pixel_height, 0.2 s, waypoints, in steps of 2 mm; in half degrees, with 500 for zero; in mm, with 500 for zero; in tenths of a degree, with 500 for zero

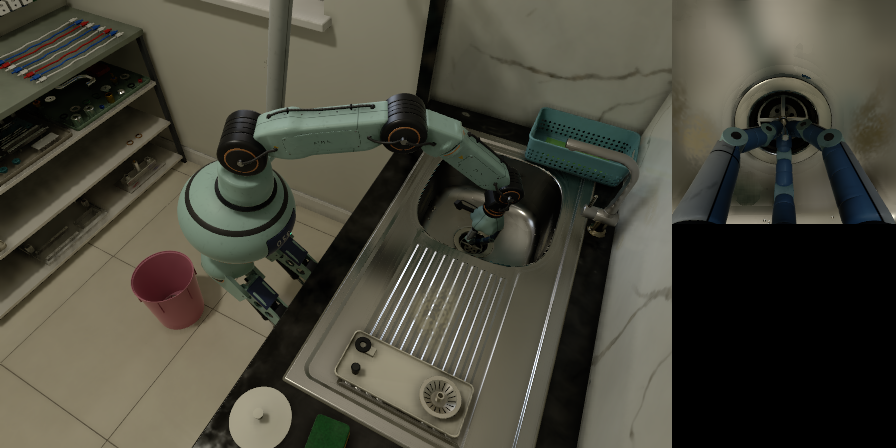R 413 1057 816, -7 99 8, 85 2 53, 0, tips 0 -9 146, 8 5 147, -4 2 145. Base. Camera 1714, -1 77 64, 100 1 0

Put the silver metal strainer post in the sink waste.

R474240328t502514492i481481483m505499497 B500500500
